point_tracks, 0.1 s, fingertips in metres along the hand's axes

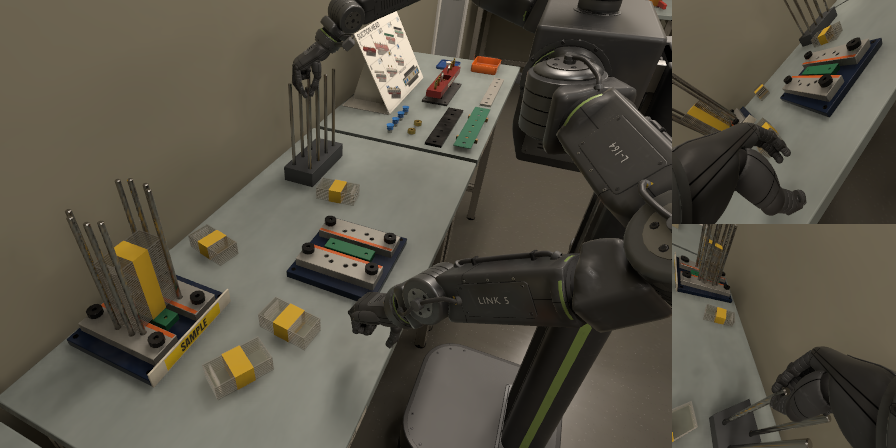R -70 -329 1130, 0 79 61, -99 10 -13, 1, tips 14 33 104, 20 46 105, 5 45 105, -8 34 53, -17 33 47. L 68 186 772, -1 79 61, 76 40 -51, 43, tips 13 -11 104, 20 -67 105, 5 -67 105, -8 -34 55, -18 -33 50. Base. Camera 691, 1 -79 -61
0: (304.9, 41.3, 1.058)
1: (310.9, 91.0, 1.132)
2: (302.7, 91.5, 1.129)
3 thumb: (0.014, 0.033, 0.104)
4 index: (0.020, 0.046, 0.105)
5 middle: (0.005, 0.045, 0.105)
6 ring: (-0.008, 0.034, 0.053)
7 little: (-0.017, 0.033, 0.047)
10: (379.8, 282.3, 0.699)
11: (389.9, 342.3, 0.756)
12: (360.4, 322.9, 0.788)
13 thumb: (0.013, -0.011, 0.104)
14 index: (0.020, -0.067, 0.105)
15 middle: (0.005, -0.067, 0.105)
16 ring: (-0.008, -0.034, 0.055)
17 little: (-0.018, -0.033, 0.050)
base: (0.000, 0.000, 0.000)

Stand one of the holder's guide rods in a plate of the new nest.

0: (305.0, 40.3, 1.056)
1: (310.9, 90.2, 1.130)
2: (302.9, 90.6, 1.127)
3 thumb: (0.014, 0.043, 0.100)
4 index: (0.018, 0.040, 0.103)
5 middle: (0.005, 0.040, 0.103)
6 ring: (-0.008, 0.034, 0.051)
7 little: (-0.017, 0.033, 0.045)
10: (380.0, 282.3, 0.698)
11: (390.1, 342.3, 0.756)
12: (360.6, 322.9, 0.788)
17 little: (-0.018, -0.033, 0.049)
